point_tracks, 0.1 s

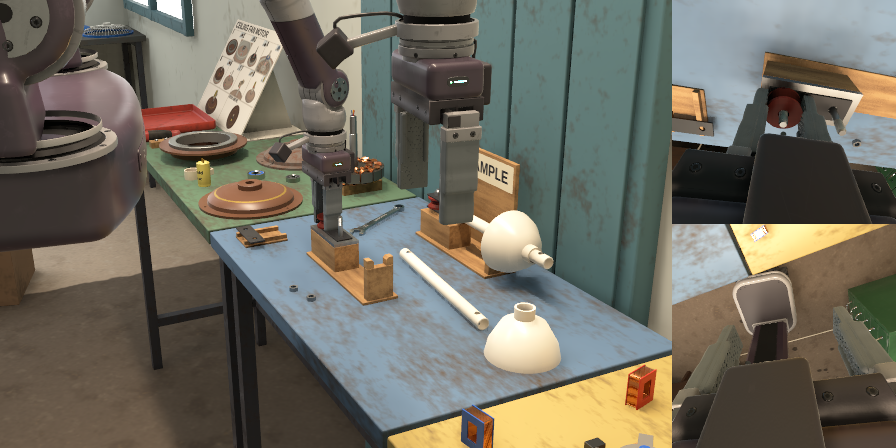R 88 -30 749, 2 94 35, 27 33 -91, 94. L -15 -9 1398, 2 94 35, 41 31 -86, 33. Camera 1368, -2 -94 -35
0: (434.9, 56.2, 0.707)
1: (409.9, 172.8, 0.800)
2: (457.6, 209.9, 0.697)
10: (324.5, 148.8, 1.356)
11: (332.6, 222.6, 1.375)
12: (320.1, 213.2, 1.420)

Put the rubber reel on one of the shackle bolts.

0: (434.9, 56.2, 0.707)
1: (409.9, 172.8, 0.800)
2: (457.5, 209.9, 0.697)
10: (324.4, 148.9, 1.357)
11: (334.2, 223.9, 1.370)
12: (318.4, 211.9, 1.427)
